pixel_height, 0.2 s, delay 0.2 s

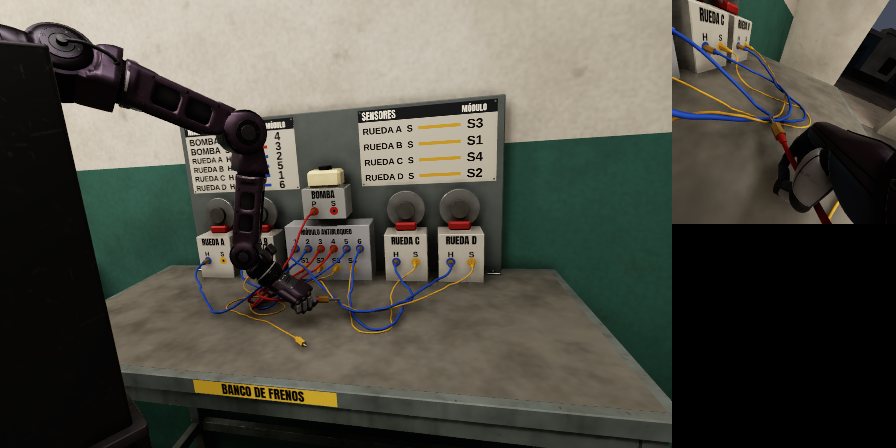R -103 400 840, 13 95 30, 92 0 -38, 0, tips 13 35 90, 16 42 92, 5 38 53, -8 36 47, -18 35 43. Base. Camera 423, -2 22 97, 100 7 0

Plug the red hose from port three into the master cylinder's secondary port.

R301312020499507500500t503513492i503487490m500500500r500499500l500499500
